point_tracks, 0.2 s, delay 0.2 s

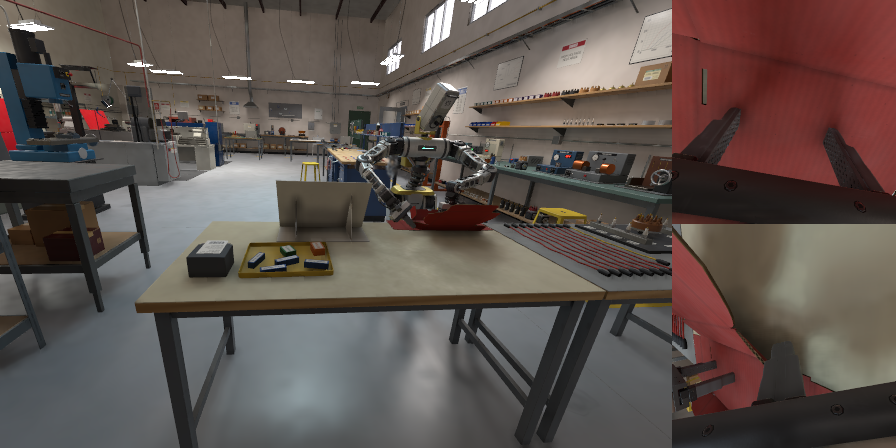R 389 8 1415, 68 73 9, -72 69 -8, 0. L 610 2 1539, -4 95 31, -99 -1 -11, 88. Base. Camera 485, 5 -95 -32
0: (396.2, 207.2, 1.404)
1: (413.3, 223.3, 1.415)
2: (410.6, 226.0, 1.414)
10: (449.8, 202.1, 1.501)
11: (436.7, 223.2, 1.533)
12: (455.3, 223.4, 1.545)
base: (0.000, 0.000, 0.000)

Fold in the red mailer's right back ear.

0: (404.2, 197.4, 1.444)
1: (418.0, 216.3, 1.444)
2: (414.9, 218.3, 1.441)
10: (449.5, 204.4, 1.507)
11: (436.3, 225.3, 1.541)
12: (454.9, 225.5, 1.551)
